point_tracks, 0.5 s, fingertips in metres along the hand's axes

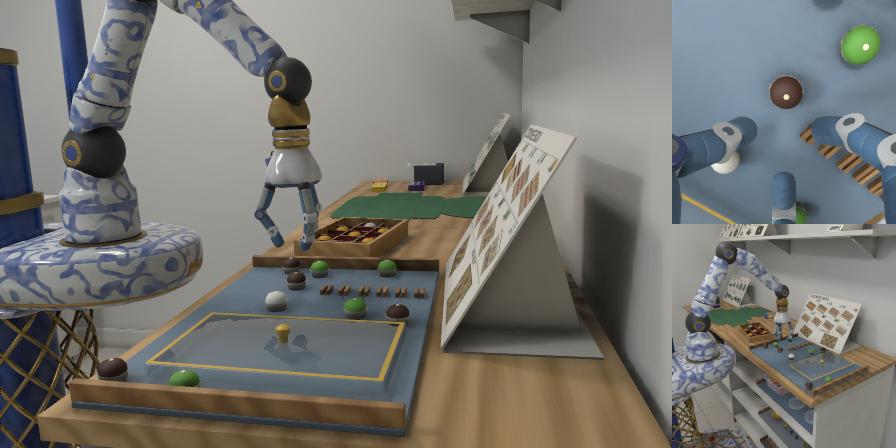R -64 23 981, 4 98 20, 100 -4 -4, 43, tips 0 -29 146, 26 15 146, -26 15 147. Base. Camera 307, -4 -98 -19
0: (291.8, 164.4, 0.957)
1: (276.9, 237.8, 0.982)
2: (315.0, 236.5, 0.979)
3 thumb: (0.000, -0.029, 0.146)
4 index: (0.026, 0.015, 0.146)
5 middle: (-0.026, 0.015, 0.147)
base: (0.000, 0.000, 0.000)

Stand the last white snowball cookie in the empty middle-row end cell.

0: (270.8, 188.4, 0.883)
1: (255.1, 268.1, 0.902)
2: (296.4, 265.0, 0.909)
5 middle: (-0.025, 0.015, 0.147)
